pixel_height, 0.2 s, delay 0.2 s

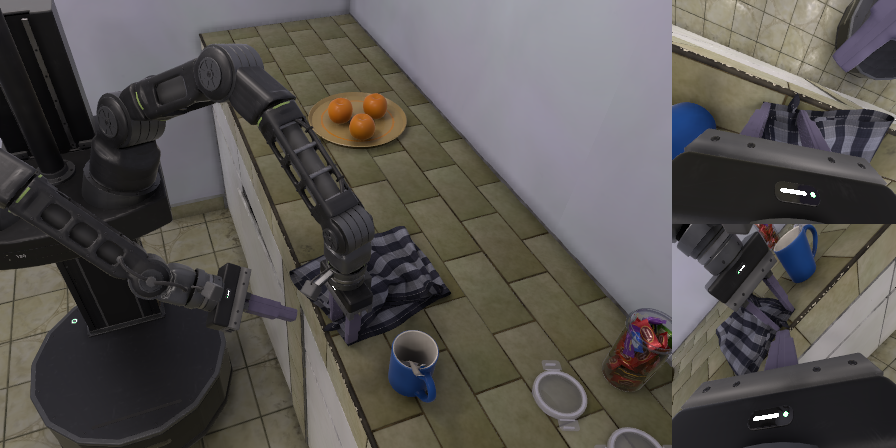R -70 821 602, 86 50 8, -12 36 -92, 0. L 34 863 609, 0 100 1, -47 0 88, 48. Camera 879, 2 70 72, 100 -2 0

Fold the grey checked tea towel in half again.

R288313058 L333319037500507500480
